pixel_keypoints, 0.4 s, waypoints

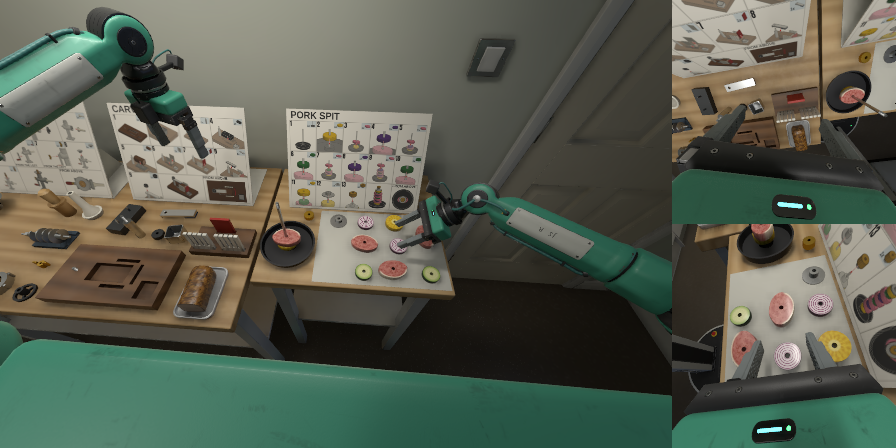R 182 26 685, -71 40 59, 6 -79 61, 63. L -358 -182 576, 0 62 78, 91 32 -25, 110. Base. Head 5 52. Camera 623, 0 -62 -79

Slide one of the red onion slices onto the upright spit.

R606491519567535518564500517 L317302500 B500500500
